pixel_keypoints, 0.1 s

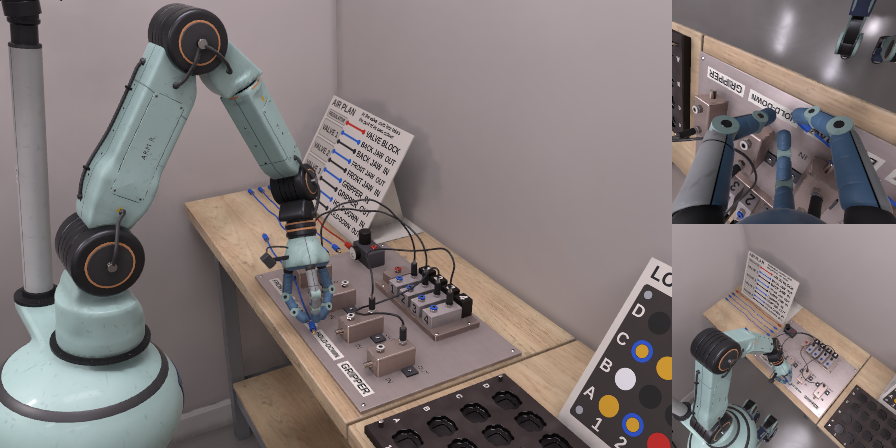R -43 173 1266, 15 99 -3, -22 7 97, 22, tips 0 -19 147, 16 10 147, -17 10 146. Camera 755, -2 -90 -44

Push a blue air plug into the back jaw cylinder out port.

R470538503477633507474627512t500500499i500500500m500500500
